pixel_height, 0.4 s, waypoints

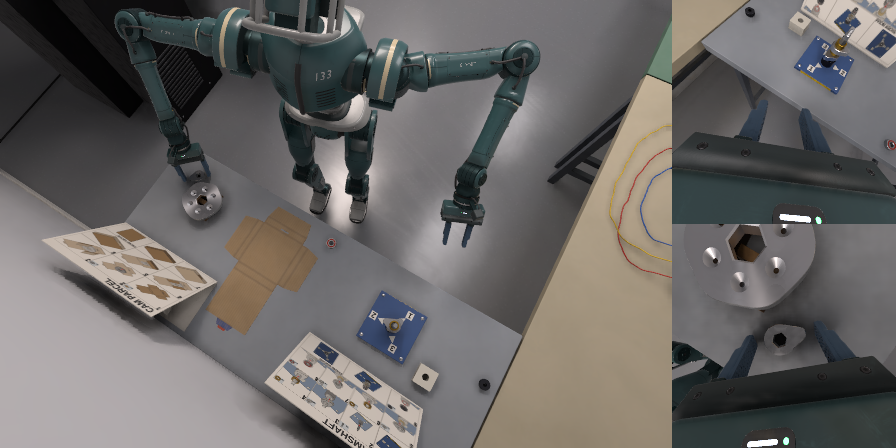R -587 1285 571, 8 89 -44, -98 -1 -20, 80. L 290 1119 268, -11 70 -70, -99 0 15, 45. Base. Camera 1304, -5 96 28, 100 5 0

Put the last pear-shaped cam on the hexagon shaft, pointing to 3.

R195174019500502500460 L454240184500500500500 B500500500
